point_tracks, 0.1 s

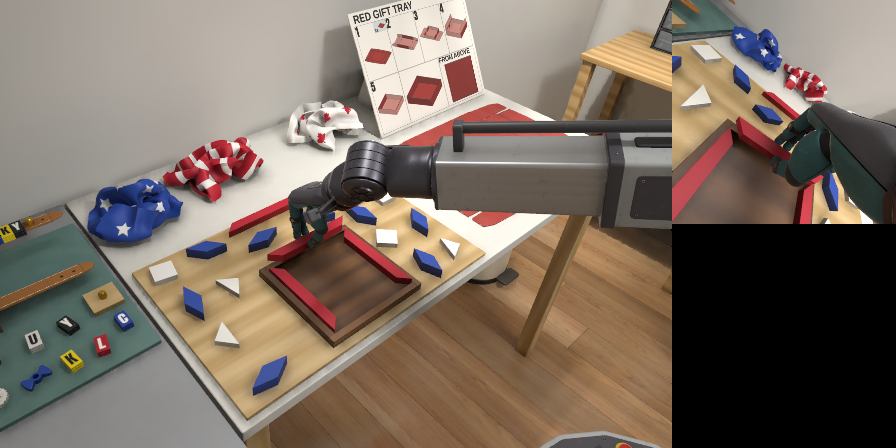R -52 22 955, -7 75 65, -65 -53 55, 15, tips 15 33 122, 24 63 123, 7 63 123, -8 28 65, -17 31 57. Base. Camera 1492, 4 -77 -64
0: (308.1, 181.0, 0.877)
1: (312.0, 240.9, 0.945)
2: (299.8, 230.1, 0.965)
3: (0.015, 0.033, 0.122)
4: (0.024, 0.063, 0.123)
5: (0.007, 0.063, 0.123)
6: (-0.008, 0.028, 0.065)
7: (-0.017, 0.031, 0.057)
base: (0.000, 0.000, 0.000)

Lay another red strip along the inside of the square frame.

0: (308.1, 186.1, 0.878)
1: (309.5, 242.5, 0.953)
2: (302.5, 236.1, 0.964)
3: (0.016, 0.043, 0.118)
4: (0.023, 0.058, 0.122)
5: (0.006, 0.058, 0.121)
6: (-0.008, 0.029, 0.063)
7: (-0.016, 0.031, 0.058)
